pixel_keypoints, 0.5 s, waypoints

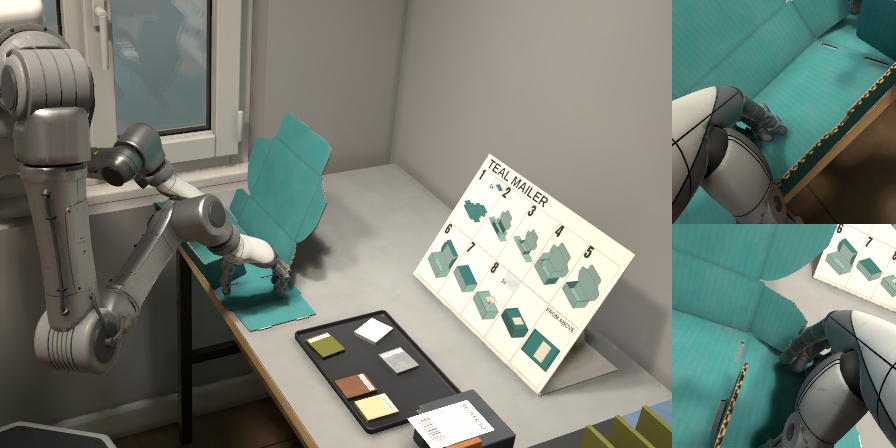R -168 119 1791, -12 74 66, 96 -9 28, 84, tips 10 1 134, 25 101 135, 6 101 135, -11 102 131. L -321 35 1936, -13 91 40, -97 -2 -26, 98, tips 9 6 134, 25 -108 136, 6 -110 134, -11 -108 131. Base. Camera 1775, 8 -87 -50

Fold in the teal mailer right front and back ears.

R448528488418608476462596485t501510501i500494501m500498500r500493500 L355455504322529502374534502t500499500i500500500m501508505r500500500 B500500500
